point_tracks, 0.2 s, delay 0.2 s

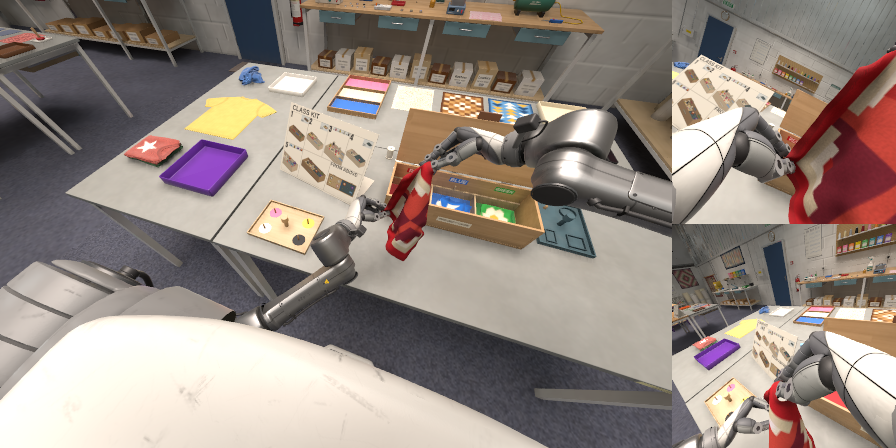R 212 -135 517, -71 41 57, 0 -81 58, 0, tips 17 44 135, 21 57 136, 7 49 135, -12 52 131. L 151 -40 691, 88 5 48, 16 91 -39, 0, tips 17 -43 135, 24 -56 136, 7 -53 136, -11 -51 131. Base. Head 20 54. Camera 741, 0 -58 -82
0: (483.5, 130.7, 0.448)
1: (428.1, 167.4, 0.511)
2: (426.0, 161.7, 0.523)
3: (0.017, 0.044, 0.135)
4: (0.021, 0.057, 0.136)
5: (0.007, 0.049, 0.135)
6: (-0.012, 0.052, 0.131)
10: (351.1, 206.9, 0.634)
11: (384.8, 213.0, 0.687)
12: (383.1, 207.3, 0.695)
13: (0.017, -0.043, 0.135)
14: (0.024, -0.056, 0.136)
15: (0.007, -0.053, 0.136)
16: (-0.011, -0.051, 0.131)
base: (0.000, 0.000, 0.000)
head: (0.351, 0.951)

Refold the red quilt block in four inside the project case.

0: (483.5, 130.6, 0.448)
1: (428.1, 167.4, 0.511)
2: (426.0, 161.6, 0.523)
3: (0.020, 0.070, 0.124)
4: (0.021, 0.039, 0.129)
5: (0.006, 0.045, 0.132)
6: (-0.012, 0.051, 0.131)
10: (350.6, 206.7, 0.635)
11: (384.2, 212.7, 0.688)
12: (382.6, 207.0, 0.696)
13: (0.020, -0.069, 0.124)
14: (0.021, -0.041, 0.130)
15: (0.006, -0.045, 0.132)
16: (-0.011, -0.051, 0.132)
